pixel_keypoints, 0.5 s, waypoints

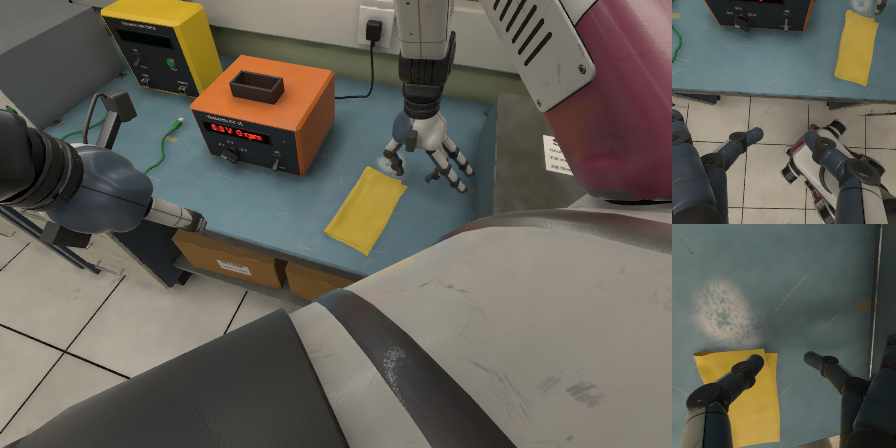R 164 -107 643, 12 61 79, 89 28 -35, 44, tips 0 -32 145, 23 102 129, 0 30 147, -23 99 132. L -206 -10 391, 15 19 97, 94 27 -20, 45, tips 0 32 145, 23 -103 129, 0 -31 147, -23 -100 131. Camera 505, 0 -58 -82

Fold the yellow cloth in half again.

R571354463554415484576444458t500500500i500500500m500501500r500504496 L249443500361497499316475501t500501500i500500501m500499500r500497497
